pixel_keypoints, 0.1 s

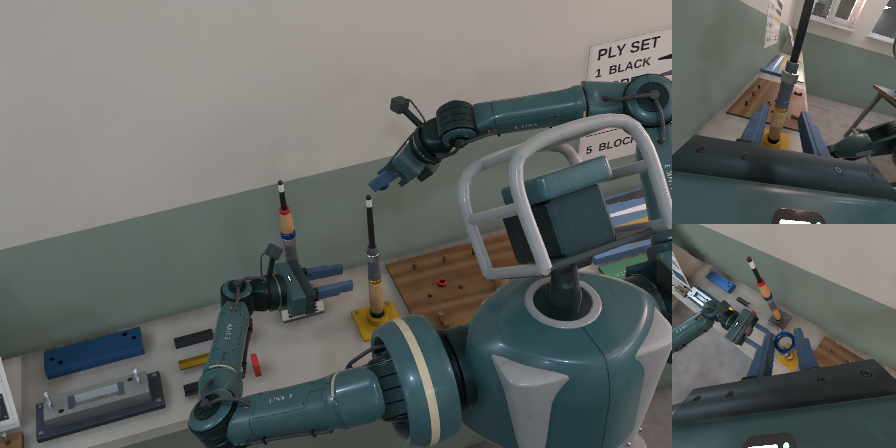R 82 -82 1533, -56 39 73, 47 -58 67, 28. L 11 104 1630, 93 -17 33, 37 55 -75, 42. Base. Camera 1236, -8 -78 -62

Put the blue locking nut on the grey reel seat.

R574393492528447494538427492 L446597500 B500500500
